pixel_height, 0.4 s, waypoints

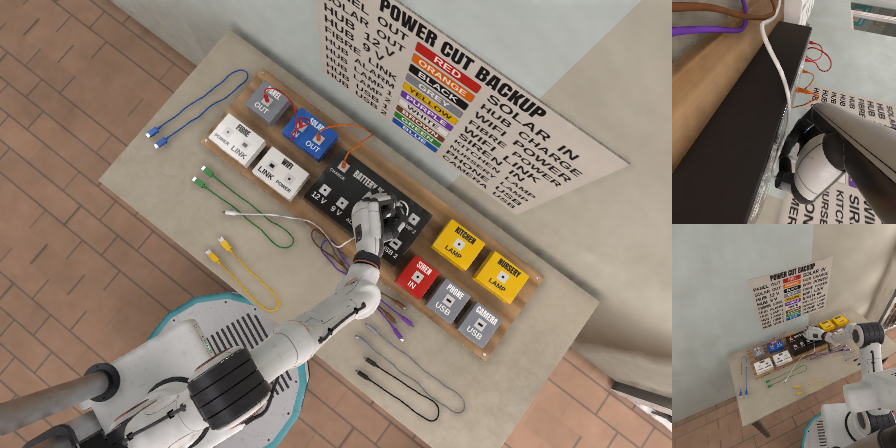R 161 1189 232, 75 43 50, -53 -4 84, 0, tips 21 54 154, 26 78 156, 9 64 89, -15 60 80, -31 59 73. Base. Camera 1277, 0 99 15, 100 0 0

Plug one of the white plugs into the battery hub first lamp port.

R398202088500500500504t503492502i499509499m500498511r500498510l501498507 B500500500
